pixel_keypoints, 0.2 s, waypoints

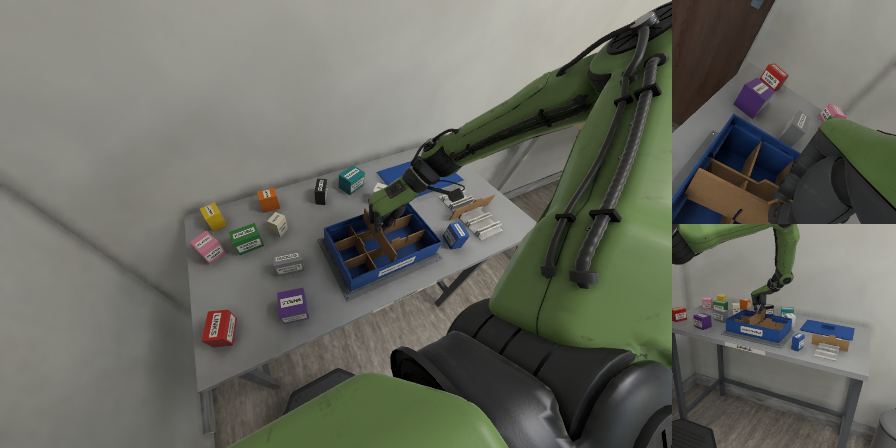R 114 10 624, -8 63 77, -95 18 -24, 0, tips 15 39 124, 17 52 126, 6 44 63, -10 43 56. Base. Head -25 52. Camera 612, 0 -61 -79

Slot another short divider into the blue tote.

R555456502546504502539506502t502511496i501490496m500500500r500500500 B500500500 E502500
